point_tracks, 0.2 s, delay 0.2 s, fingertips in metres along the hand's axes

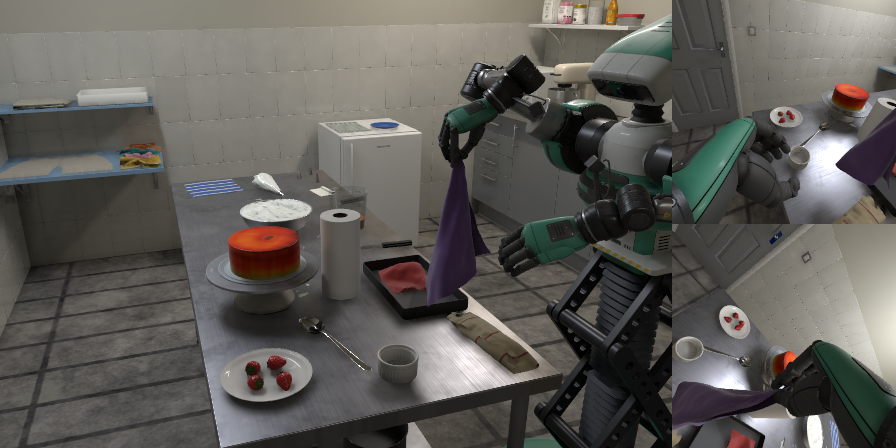R 255 -138 1265, -16 78 61, -96 3 -29, 0, tips 15 40 125, 24 50 126, 4 47 126, -12 47 121, -28 49 109. L 340 57 1092, -19 48 86, 97 -3 23, 34, tips 15 -22 124, 21 -71 125, 4 -72 126, -13 -72 121, -27 -74 109. Base. Camera 1594, -1 -94 -34
0: (470.3, 108.7, 1.193)
1: (457.6, 158.7, 1.268)
2: (449.3, 158.7, 1.262)
3 thumb: (0.015, 0.040, 0.125)
4 index: (0.024, 0.050, 0.126)
5 middle: (0.004, 0.047, 0.126)
6 ring: (-0.012, 0.047, 0.121)
7 little: (-0.028, 0.049, 0.109)
10: (550.3, 222.5, 0.989)
11: (531.1, 253.0, 1.098)
12: (504.7, 254.1, 1.086)
13 thumb: (0.015, -0.022, 0.124)
14 index: (0.021, -0.071, 0.125)
15 middle: (0.004, -0.072, 0.126)
16 ring: (-0.013, -0.072, 0.121)
17 little: (-0.027, -0.074, 0.109)
base: (0.000, 0.000, 0.000)

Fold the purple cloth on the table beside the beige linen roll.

0: (465.4, 108.2, 1.194)
1: (456.3, 158.0, 1.271)
2: (447.4, 157.6, 1.268)
3 thumb: (0.017, 0.059, 0.117)
4 index: (0.020, 0.038, 0.121)
5 middle: (0.004, 0.042, 0.123)
6 ring: (-0.012, 0.047, 0.122)
7 little: (-0.028, 0.050, 0.109)
10: (543.8, 230.1, 1.010)
11: (524.6, 254.7, 1.123)
12: (498.6, 256.2, 1.111)
14 index: (0.021, -0.072, 0.126)
16 ring: (-0.013, -0.072, 0.122)
17 little: (-0.027, -0.073, 0.109)
